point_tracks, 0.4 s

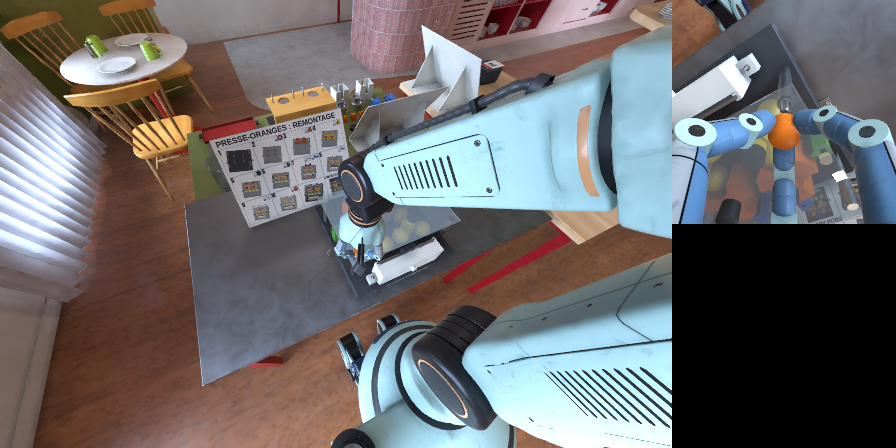R 53 63 535, 1 53 85, -80 -50 32, 16, tips 0 -16 145, 14 8 144, -14 8 145. Base. Camera 1488, 0 -53 -85
0: (361.9, 222.5, 0.434)
1: (363.5, 253.5, 0.529)
2: (350.8, 245.3, 0.541)
3: (0.000, -0.016, 0.145)
4: (0.014, 0.008, 0.144)
5: (-0.014, 0.008, 0.145)
base: (0.000, 0.000, 0.000)

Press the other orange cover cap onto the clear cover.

0: (360.9, 225.0, 0.442)
1: (360.0, 253.3, 0.541)
2: (352.8, 248.6, 0.547)
3: (0.000, 0.001, 0.136)
4: (-0.010, -0.002, 0.129)
5: (0.012, -0.006, 0.127)
